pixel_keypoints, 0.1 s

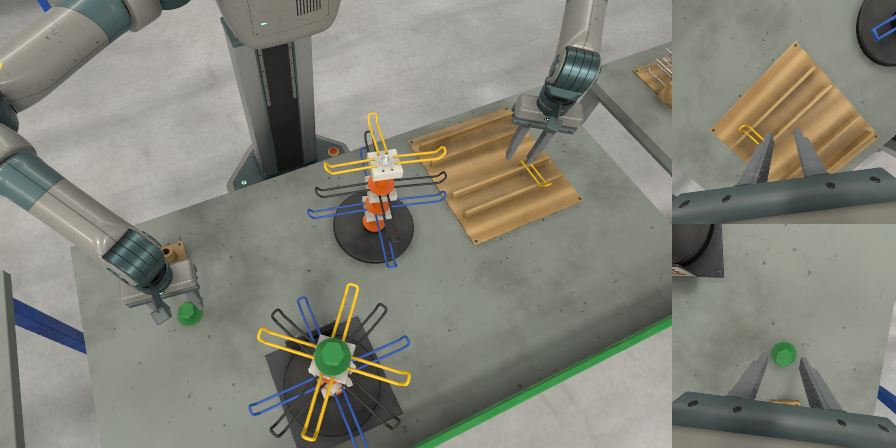R -325 176 916, -1 48 88, -96 25 -15, 57. L 441 -165 1031, -2 47 88, -98 -20 9, 38. Base. Camera 944, 1 -47 -88

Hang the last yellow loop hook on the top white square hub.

R328593500 L715359544684410534705405544 B500500500
